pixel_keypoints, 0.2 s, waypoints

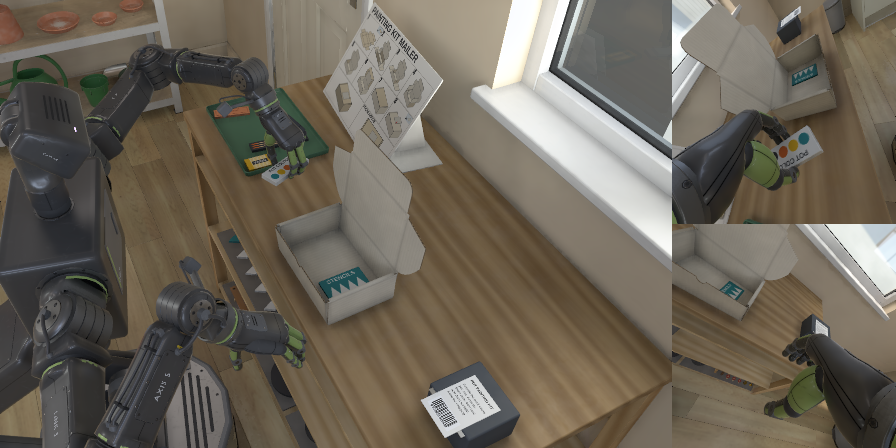R -119 221 1032, -2 71 71, 94 -23 25, 78, tips 15 1 124, 21 93 126, 4 93 126, -12 94 122, -27 93 108. L -120 -133 1433, -2 70 71, -79 -45 42, 42, tips 15 -17 124, 23 -74 125, 6 -74 125, -10 -42 56, -22 -42 51. Base. Camera 1843, 2 -70 -71

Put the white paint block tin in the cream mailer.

R424630500t500500500i500500500m500499500r500500500l500502500 L454377469449433470463448471t501491499i499505499m500505499r500501500l501501500 B500500500
